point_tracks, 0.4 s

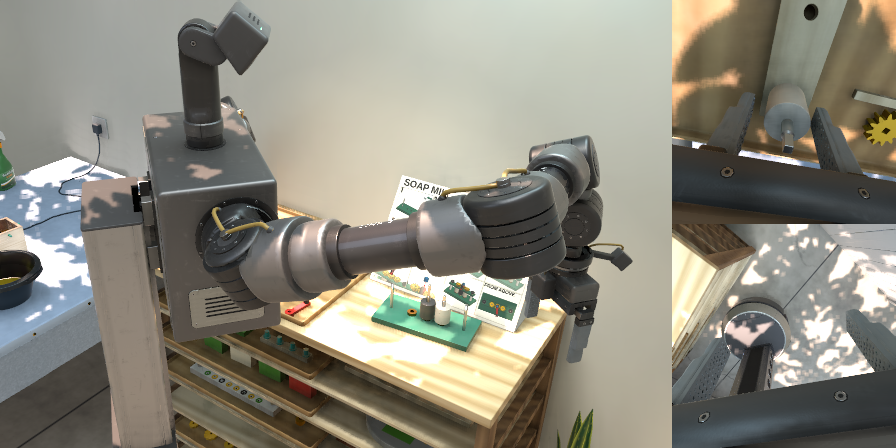R 344 171 1079, -2 88 47, 30 46 -84, 110. L -319 -60 2162, -1 88 47, -56 39 -73, 54. Base. Camera 1029, 2 -88 -47
0: (564.5, 266.2, 1.022)
1: (529.1, 307.4, 1.133)
2: (575.6, 355.6, 1.024)
10: (232.9, 169.8, 2.105)
11: (227.3, 208.6, 2.135)
12: (242.8, 200.1, 2.189)
base: (0.000, 0.000, 0.000)

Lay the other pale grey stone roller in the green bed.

0: (564.4, 266.2, 1.022)
1: (529.0, 307.4, 1.133)
2: (575.5, 355.6, 1.024)
10: (232.6, 169.9, 2.105)
11: (229.8, 207.2, 2.144)
12: (239.8, 201.7, 2.180)
